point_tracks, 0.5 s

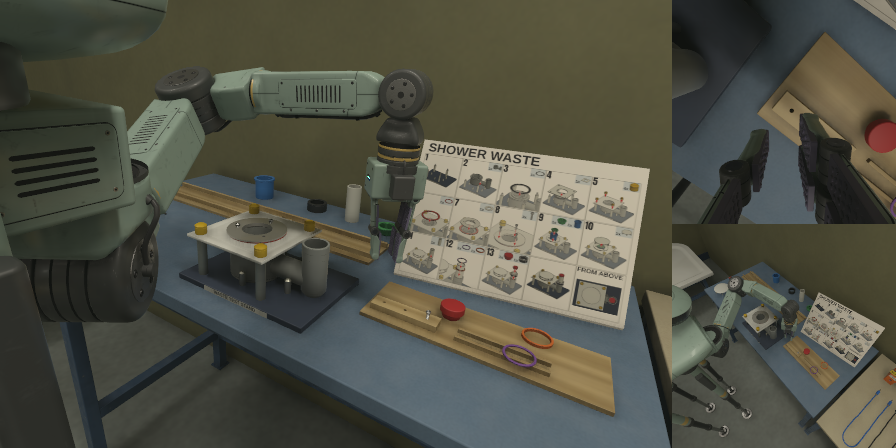R 83 40 658, -7 92 38, 99 1 16, 23. Base. Camera 1252, 7 -93 -37
0: (394.2, 177.4, 0.613)
1: (372.4, 246.7, 0.655)
2: (397.2, 246.7, 0.662)
base: (0.000, 0.000, 0.000)

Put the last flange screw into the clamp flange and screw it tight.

0: (446.0, 224.9, 0.593)
1: (422.9, 295.9, 0.628)
2: (443.2, 290.6, 0.648)
